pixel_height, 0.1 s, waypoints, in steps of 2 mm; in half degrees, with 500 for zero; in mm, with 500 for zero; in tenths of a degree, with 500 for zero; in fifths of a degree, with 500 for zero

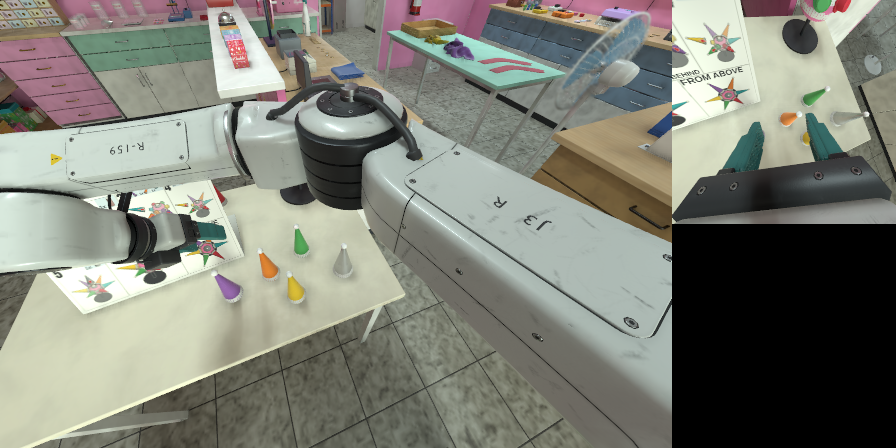R -262 369 252, 19 81 55, 92 -34 19, 59. Base. Head -20 52. Camera 1398, 0 79 62, 100 0 0

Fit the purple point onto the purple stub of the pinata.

R198250505507506504500 B500500500 E500499
